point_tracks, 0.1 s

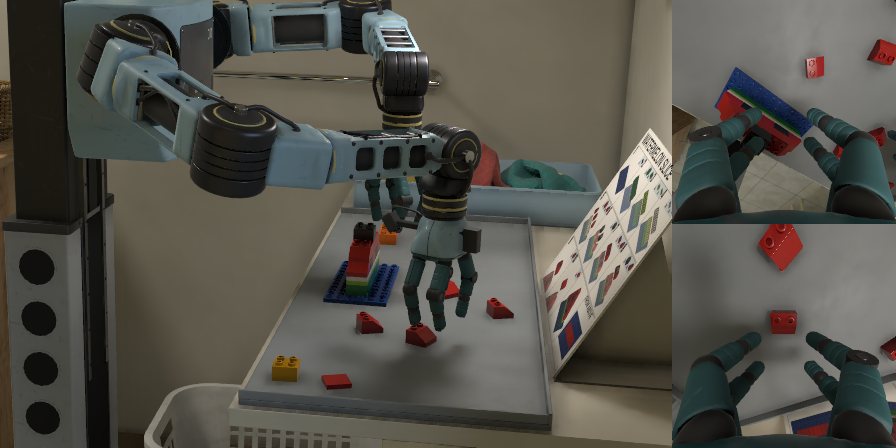R 139 118 1514, -3 97 26, 54 -20 82, 45, tips 19 -31 131, 19 31 131, -19 31 131, -19 -31 131. L 95 -12 1724, -3 96 28, 46 26 -85, 46, tips 19 31 131, 19 -31 131, -19 -31 131, -19 31 131. Base. Camera 559, 3 -97 -26
0: (442.3, 224.3, 1.483)
1: (426.1, 316.6, 1.487)
2: (448.7, 303.7, 1.540)
3: (0.019, -0.031, 0.131)
4: (0.019, 0.031, 0.131)
5: (-0.019, 0.031, 0.131)
6: (-0.019, -0.031, 0.131)
10: (400.2, 139.0, 1.690)
11: (407.7, 221.0, 1.696)
12: (386.1, 210.1, 1.752)
13: (0.019, 0.031, 0.131)
14: (0.019, -0.031, 0.131)
15: (-0.019, -0.031, 0.131)
16: (-0.019, 0.031, 0.131)
base: (0.000, 0.000, 0.000)

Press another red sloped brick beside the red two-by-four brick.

0: (442.3, 224.3, 1.483)
1: (426.0, 316.6, 1.487)
2: (448.7, 303.7, 1.541)
5: (-0.019, 0.031, 0.132)
10: (406.0, 140.8, 1.691)
11: (409.4, 223.1, 1.694)
12: (396.1, 211.6, 1.755)
13: (0.019, 0.031, 0.132)
16: (-0.019, 0.032, 0.132)
